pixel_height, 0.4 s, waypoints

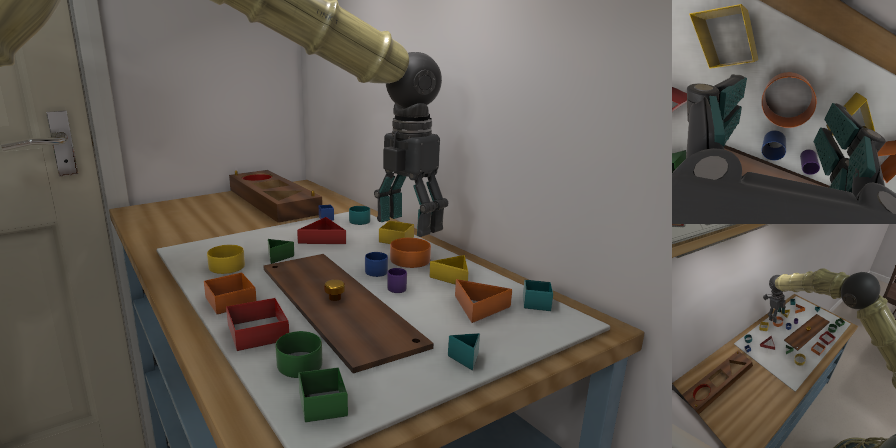R 121 279 832, 0 100 1, 60 1 -80, 84. Base. Camera 358, -1 32 95, 100 2 0

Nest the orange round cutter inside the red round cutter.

R410239045500499500500 B500500500
